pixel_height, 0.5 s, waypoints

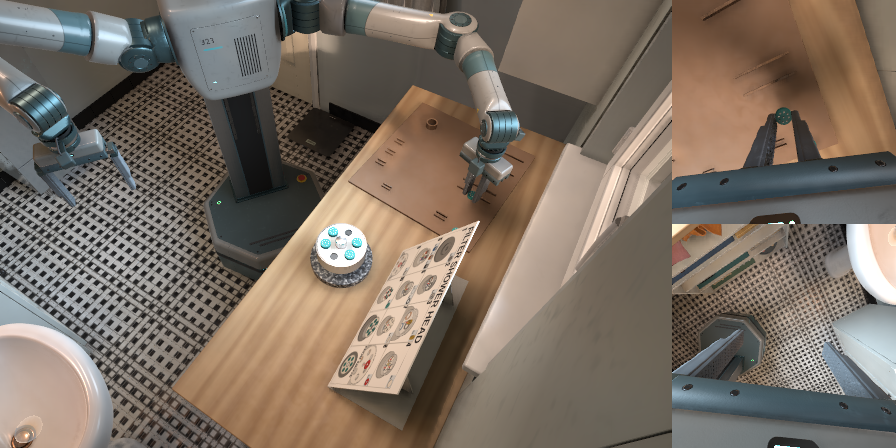R -566 837 642, 0 100 0, -94 0 -35, 128. L 372 1009 757, 0 100 0, 60 0 -80, 24. Base. Camera 1088, -1 84 55, 100 1 0

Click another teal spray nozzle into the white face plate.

R100191251500500500500 L459197089500501499490 B500500499
